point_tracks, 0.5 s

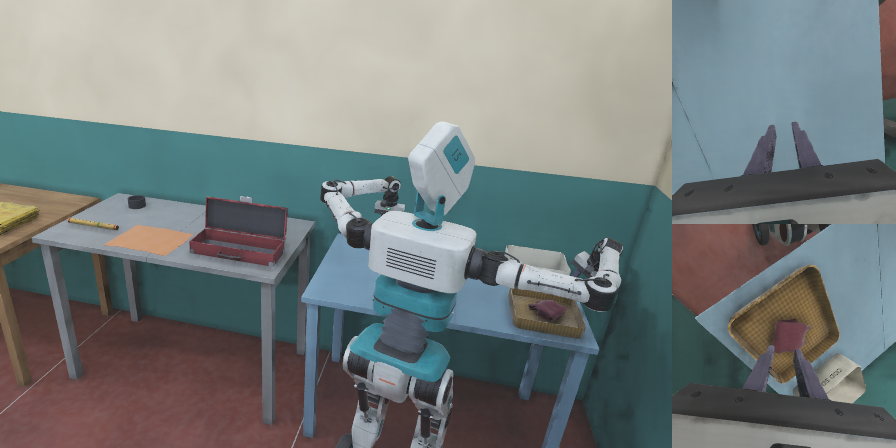R 900 260 1855, -18 68 71, -52 -68 52, 36. L 235 61 2246, -5 91 40, -95 -17 27, 30. Base. Camera 1895, 5 -91 -40
0: (587.2, 271.9, 1.770)
1: (575.7, 296.5, 1.840)
2: (564.3, 285.5, 1.870)
10: (388.2, 212.2, 2.198)
11: (380.5, 235.1, 2.253)
12: (391.0, 237.0, 2.240)
base: (0.000, 0.000, 0.000)

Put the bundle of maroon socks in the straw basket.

0: (586.5, 260.3, 1.763)
1: (578.4, 287.5, 1.824)
2: (565.9, 277.6, 1.857)
